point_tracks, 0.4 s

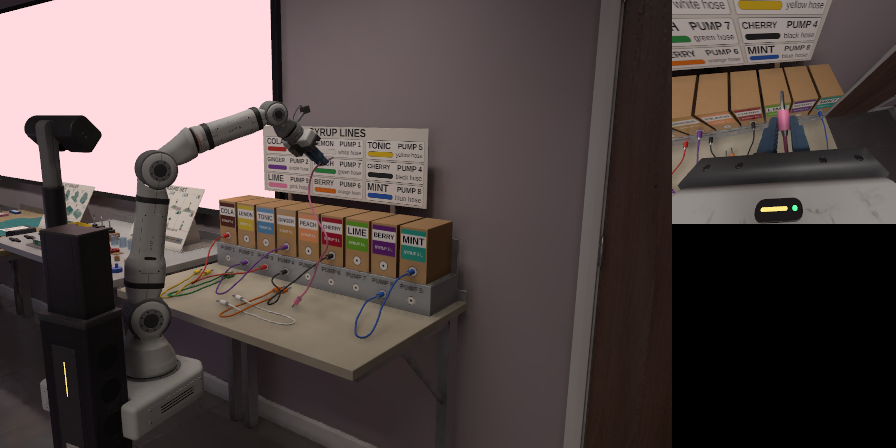R -46 -196 1763, 62 56 55, 67 -2 -74, 16. Base. Camera 639, 0 -98 -20
0: (295.3, 135.5, 1.697)
1: (316.7, 160.9, 1.776)
2: (324.2, 159.8, 1.750)
base: (0.000, 0.000, 0.000)

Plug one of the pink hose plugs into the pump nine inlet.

0: (310.4, 179.7, 1.696)
1: (337.3, 204.6, 1.745)
2: (341.3, 202.3, 1.731)
